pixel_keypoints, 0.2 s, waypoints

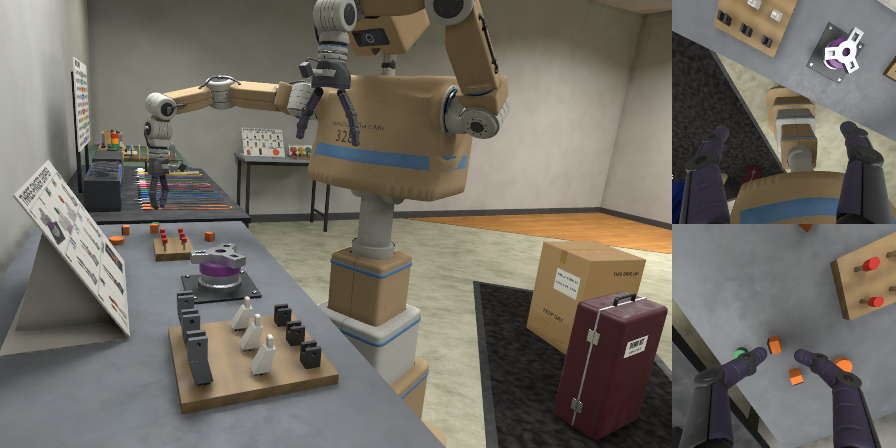R -562 -60 1415, -6 98 17, -1 17 -99, 31, tips 0 -28 145, 0 20 144. L -19 -186 940, -8 97 24, -79 -21 57, 126, tips 0 75 146, 0 -74 147. Base. Camera 422, 8 -97 -24

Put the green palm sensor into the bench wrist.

R321422533325474539317479532t500498501i500510502 L494279500 B500500500
